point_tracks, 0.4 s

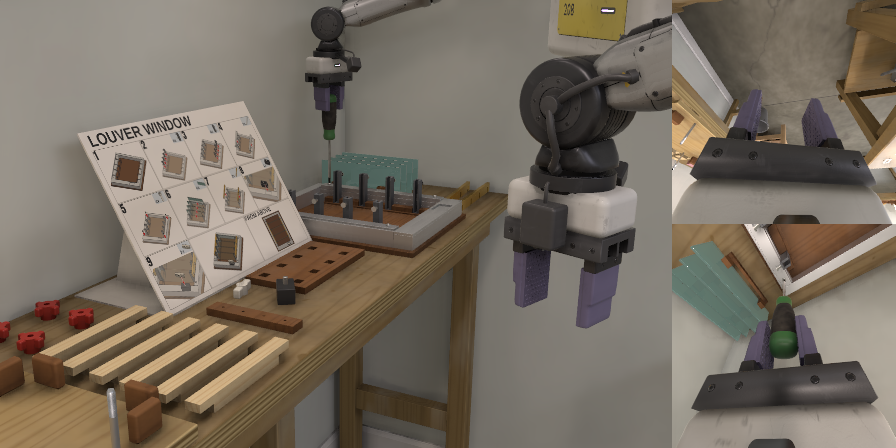R -15 -266 1702, 0 96 29, -73 20 -65, 29. L 198 66 673, 0 96 28, 66 21 -73, 52. Base. Camera 453, 0 -96 -28
0: (327.9, 47.9, 1.667)
1: (336.1, 102.1, 1.718)
2: (319.9, 104.2, 1.686)
10: (572.5, 163.6, 0.640)
11: (597.9, 309.7, 0.647)
12: (526.7, 286.9, 0.699)
base: (0.000, 0.000, 0.000)

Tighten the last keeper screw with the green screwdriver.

0: (326.9, 49.8, 1.668)
1: (334.4, 104.1, 1.714)
2: (320.7, 105.9, 1.690)
10: (573.1, 163.5, 0.639)
11: (598.5, 309.8, 0.646)
12: (527.2, 287.0, 0.698)
